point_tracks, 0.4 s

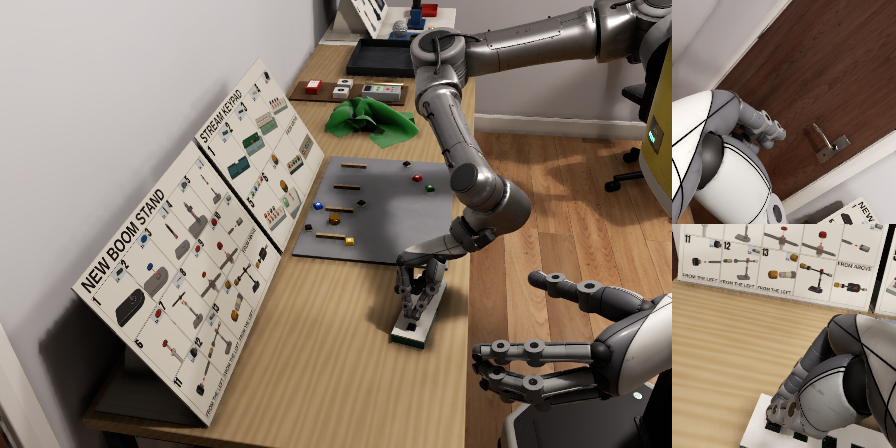R 132 148 1055, -13 97 21, -92 -20 34, 0, tips 18 46 134, 18 57 136, 7 47 75, -11 44 66. L 168 84 574, -79 -15 60, 56 -57 60, 104, tips 9 10 133, 25 -112 135, 6 -113 135, -11 -113 131. Base. Camera 794, -3 -82 -58
0: (423.6, 242.1, 1.030)
1: (417.7, 311.2, 1.051)
2: (406.5, 308.3, 1.058)
3: (0.018, 0.046, 0.134)
4: (0.018, 0.057, 0.136)
5: (0.007, 0.047, 0.075)
6: (-0.011, 0.044, 0.066)
10: (657.4, 348.9, 0.502)
11: (540.0, 272.6, 0.611)
12: (487.9, 360.5, 0.537)
13: (0.009, 0.010, 0.133)
14: (0.025, -0.112, 0.135)
15: (0.006, -0.113, 0.135)
16: (-0.011, -0.113, 0.131)
base: (0.000, 0.000, 0.000)

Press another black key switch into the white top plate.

0: (421.3, 232.9, 1.034)
1: (413.4, 302.2, 1.053)
2: (402.3, 299.0, 1.061)
3: (0.016, 0.037, 0.134)
4: (0.018, 0.063, 0.136)
5: (0.007, 0.047, 0.079)
6: (-0.011, 0.043, 0.070)
10: (657.4, 348.8, 0.502)
11: (540.1, 272.7, 0.611)
12: (488.0, 360.5, 0.538)
